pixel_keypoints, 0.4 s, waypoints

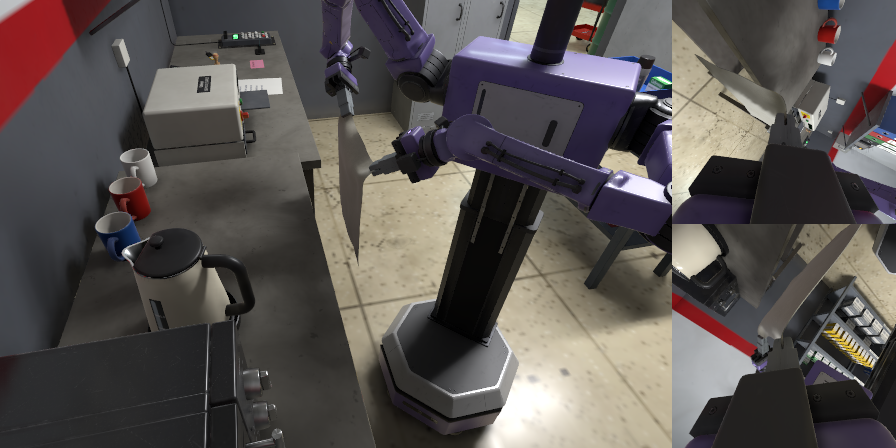R 29 -293 1060, 14 94 -31, 54 19 82, 2. L 89 -121 863, -71 16 69, -49 -81 -32, 2. Camera 1613, 0 -75 -66

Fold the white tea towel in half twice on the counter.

R504277500509331503511334497 L588391500539410501542419499
